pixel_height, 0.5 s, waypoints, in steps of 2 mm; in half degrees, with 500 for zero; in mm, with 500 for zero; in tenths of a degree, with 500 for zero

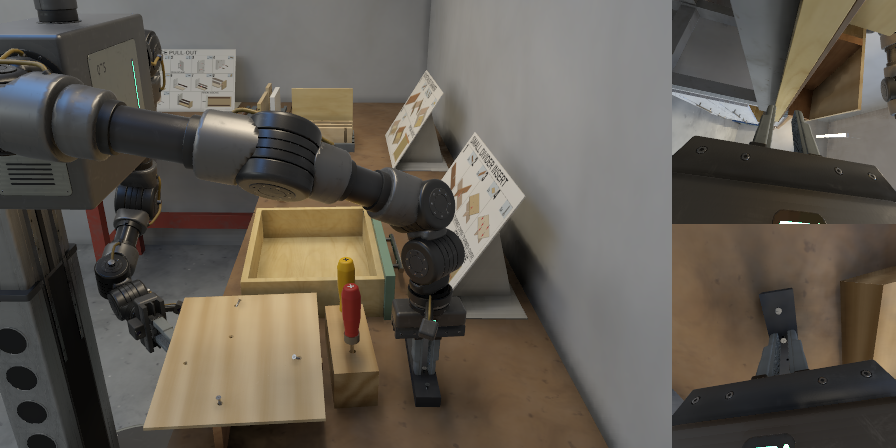R 147 613 755, 0 100 0, -100 0 -6, 12. L -319 680 903, 66 0 -75, 0 -100 -1, 24. Base. Camera 1469, 0 42 91, 100 0 0

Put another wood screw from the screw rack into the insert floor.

R423364428500500500488 L173343395
